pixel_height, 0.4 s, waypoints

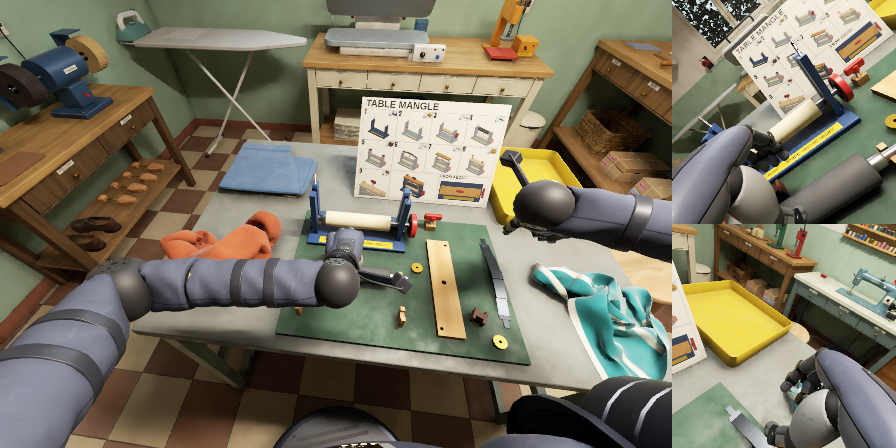R 405 452 380, 1 95 32, 97 -9 22, 23, tips 15 20 124, 15 74 125, 7 44 74, -10 40 66, -21 39 60. L 39 520 345, 5 96 27, -14 27 -95, 56, tips 15 -11 124, 21 -83 126, 4 -83 126, -12 -83 122, -28 -85 109. Base. Camera 614, 0 76 66, 100 0 0

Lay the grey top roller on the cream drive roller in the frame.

R519227162500501500501t500500500i499501501m500500500r500500499l500500500 L351265082499500500499t500500500i500500500m500500500r500500500l500500500 B500500500
